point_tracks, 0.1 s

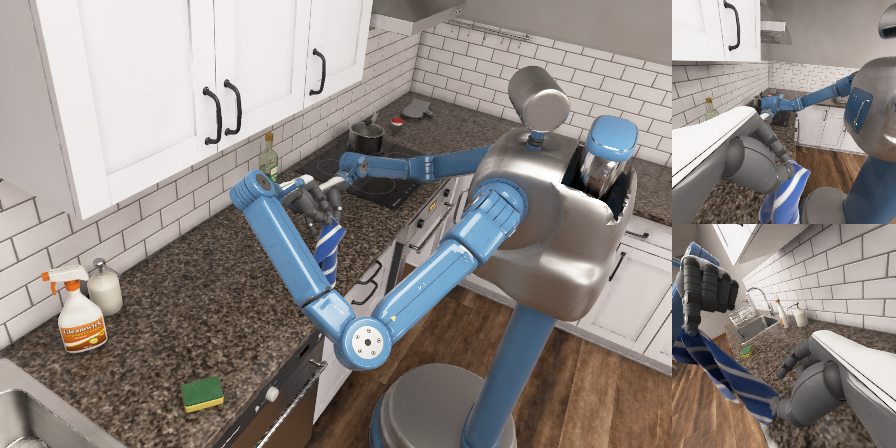R -40 18 1612, 6 94 -33, -98 0 -19, 18, tips 21 40 176, 30 99 179, 2 61 104, -14 57 94, -31 55 84. L -23 -17 1397, 59 62 52, -11 69 -71, 0, tips 22 -57 175, 23 -76 177, 9 -64 89, -15 -61 80, -31 -59 73. Camera 2037, 11 -82 -56
0: (320.6, 194.0, 1.652)
1: (328.5, 228.7, 1.616)
2: (316.6, 228.7, 1.609)
3: (0.021, 0.040, 0.176)
4: (0.030, 0.099, 0.179)
5: (0.002, 0.061, 0.104)
6: (-0.014, 0.057, 0.094)
7: (-0.031, 0.055, 0.084)
10: (299.3, 188.3, 1.335)
11: (326.1, 219.4, 1.390)
12: (326.9, 214.4, 1.404)
13: (0.022, -0.057, 0.175)
14: (0.023, -0.076, 0.177)
15: (0.009, -0.064, 0.089)
16: (-0.015, -0.061, 0.080)
17: (-0.031, -0.059, 0.073)

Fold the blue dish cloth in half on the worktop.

0: (320.7, 194.2, 1.652)
1: (328.6, 228.9, 1.615)
2: (316.7, 228.9, 1.608)
4: (0.028, 0.098, 0.179)
5: (0.002, 0.062, 0.106)
7: (-0.030, 0.055, 0.084)
10: (299.4, 188.3, 1.335)
11: (326.1, 219.4, 1.390)
12: (327.0, 214.4, 1.404)
13: (0.026, -0.091, 0.160)
14: (0.030, -0.041, 0.159)
16: (-0.014, -0.061, 0.079)
